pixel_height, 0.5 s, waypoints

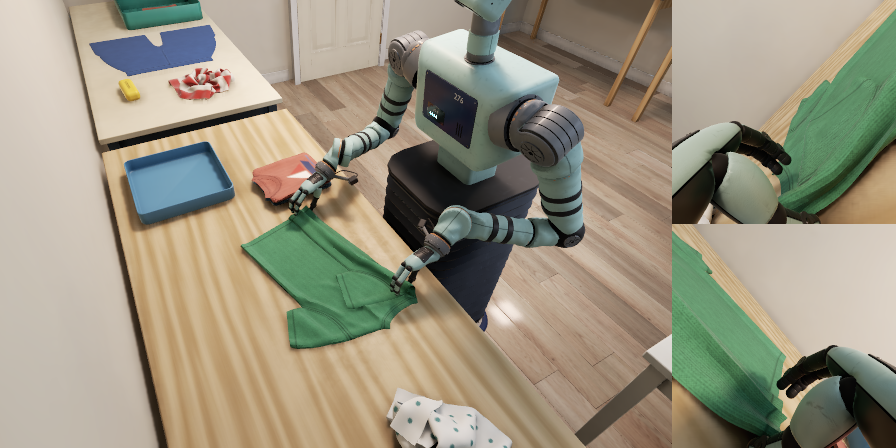R -85 825 914, -30 91 -28, -66 -41 -62, 50, tips 12 7 105, 17 70 106, 4 70 105. L 173 825 639, -30 91 -28, 67 41 62, 50, tips 13 -7 104, 18 -70 105, 4 -70 106. Base. Camera 851, 1 69 72, 100 -1 0

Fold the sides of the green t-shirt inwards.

R301195081500500500499t500501500i500500500m501500500 L403272076500500500498t500499500i500500500m500499500 B500500500
